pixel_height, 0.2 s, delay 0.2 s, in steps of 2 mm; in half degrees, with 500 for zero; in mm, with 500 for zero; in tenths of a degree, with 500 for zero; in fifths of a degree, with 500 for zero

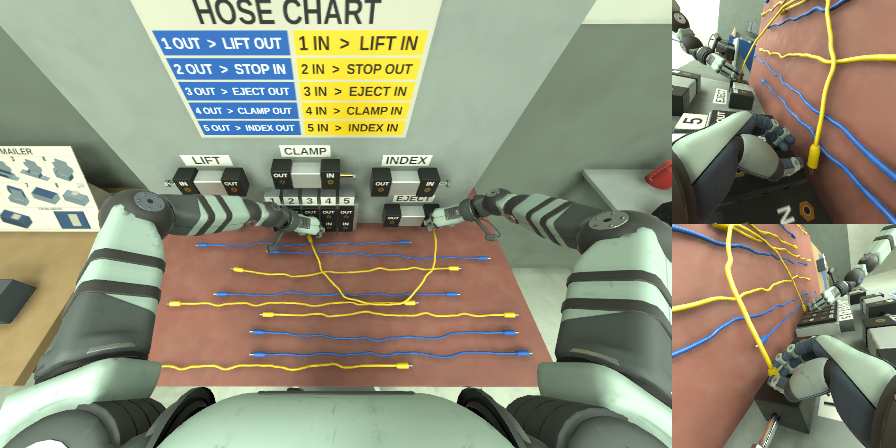R 317 643 449, -3 93 35, -100 0 -7, 6, tips 14 31 103, 22 50 106, 6 49 105, -9 36 47. L -82 678 443, 1 93 36, -100 0 2, 19, tips 13 -24 105, 20 -56 106, 6 -55 105, -8 -34 55. Base. Head 0 54. Camera 1546, 0 81 58, 100 0 0

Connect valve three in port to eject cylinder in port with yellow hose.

R433226452499500500494t504533480i494481491m498482490r500500500 L311234433500499500499t500500500i500500500m500500500r500500500
